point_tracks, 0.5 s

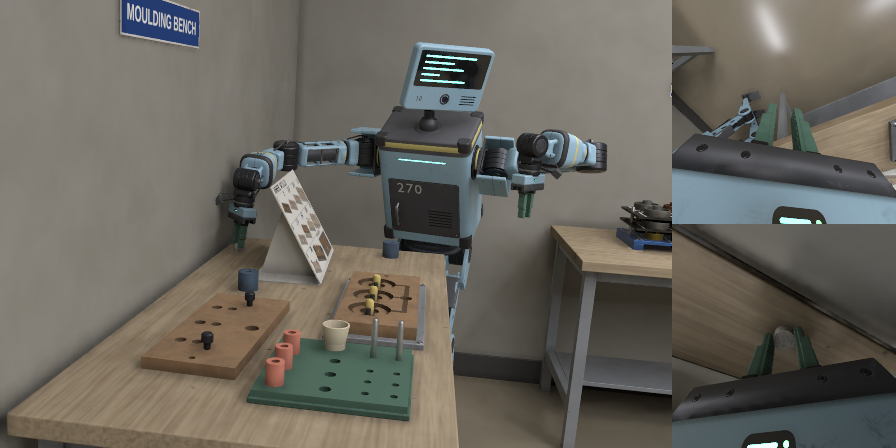R -316 61 2276, -14 98 15, -54 -21 82, 29. L 572 -31 2130, -6 98 19, -73 9 -68, 21. Base. Camera 519, 6 -98 -19
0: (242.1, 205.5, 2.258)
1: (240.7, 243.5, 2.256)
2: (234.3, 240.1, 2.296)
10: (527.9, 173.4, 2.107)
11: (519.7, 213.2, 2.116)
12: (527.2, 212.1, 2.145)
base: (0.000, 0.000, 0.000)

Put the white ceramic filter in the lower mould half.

0: (242.3, 200.9, 2.255)
1: (239.1, 238.1, 2.265)
2: (236.3, 236.6, 2.282)
10: (528.0, 173.4, 2.107)
11: (519.7, 213.2, 2.116)
12: (527.2, 212.1, 2.145)
